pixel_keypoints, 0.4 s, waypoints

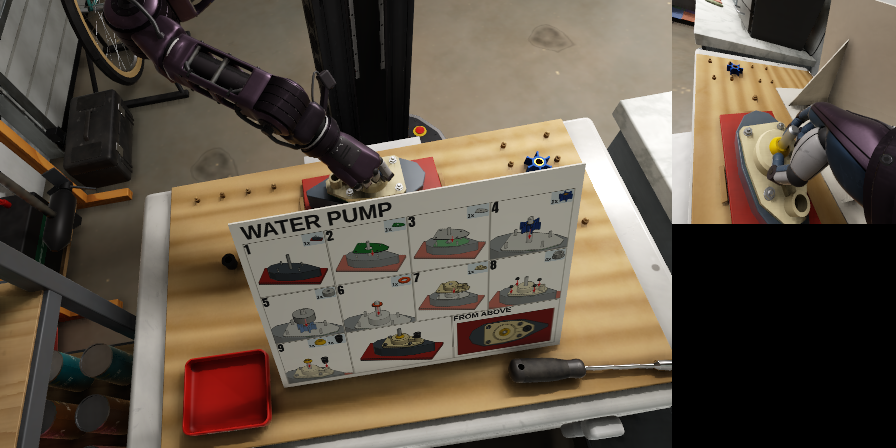R 58 -86 757, 28 22 93, 79 50 -35, 13, tips 14 20 91, 15 55 92, 5 37 54, -8 34 49, -18 34 44. Base. Camera 737, -11 -46 -88

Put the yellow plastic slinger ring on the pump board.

R515358451528400456538408461t500505497i501490496m500500499r499501499l500501499 B500499500
